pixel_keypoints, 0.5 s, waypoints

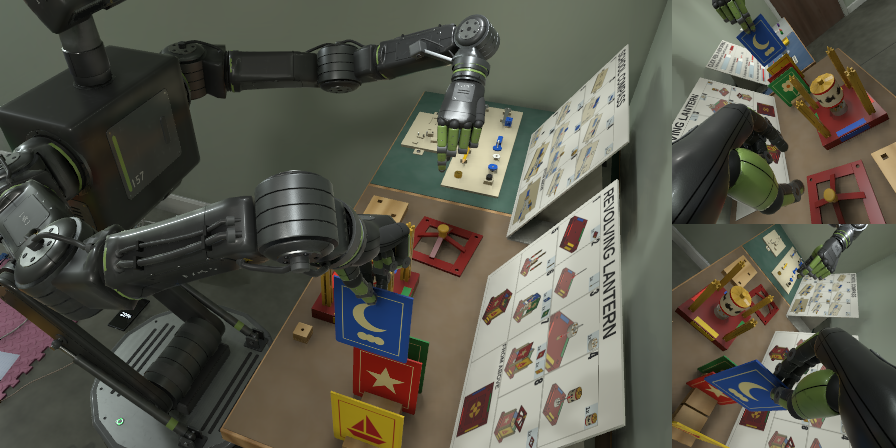R 42 79 644, 26 77 58, 37 -63 68, 0, tips 15 41 124, 23 54 125, 6 54 125, -10 42 56, -22 42 51. L 197 -117 987, -4 87 49, 31 -45 84, 22, tips 15 -21 124, 15 -73 125, 7 -43 74, -10 -40 66, -22 -39 59. Base. Camera 1540, -2 -76 -65

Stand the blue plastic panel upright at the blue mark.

R512316717530434698535422694t501510496i499495498m499494497r500501499l501499500 L617305500609395503605410498t500500500i500500500m500500500r500500500l500501501 B500500500
